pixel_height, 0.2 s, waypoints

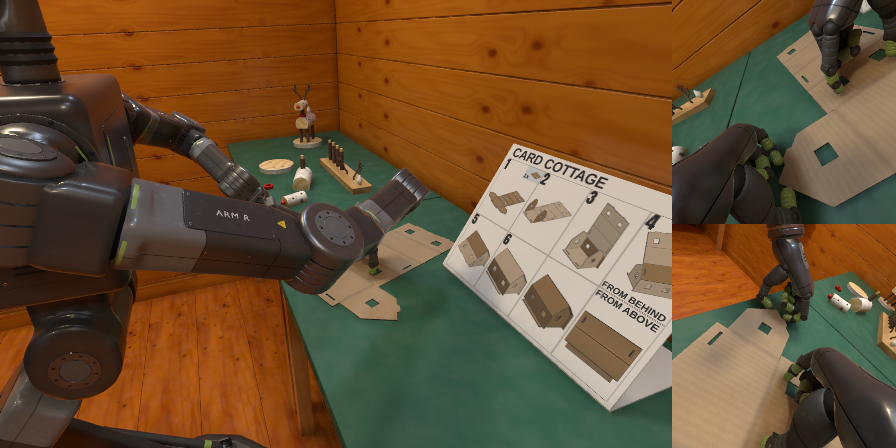R 31 486 791, -8 99 -6, -61 0 79, 48, tips 14 3 124, 15 89 125, 6 43 74, -10 40 66, -21 39 60. L -126 502 882, 4 100 -5, -79 0 -61, 17, tips 17 -25 107, 17 -69 108, 6 -43 74, -10 -40 66, -22 -39 60. Base. Camera 503, -2 44 90, 100 4 0

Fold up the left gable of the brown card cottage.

R357264010500500501485t502506500i499503500m501500500r500500500l500499501 L294241028500501500499t502499500i499500500m501500500r500500500l501500500 B500500500
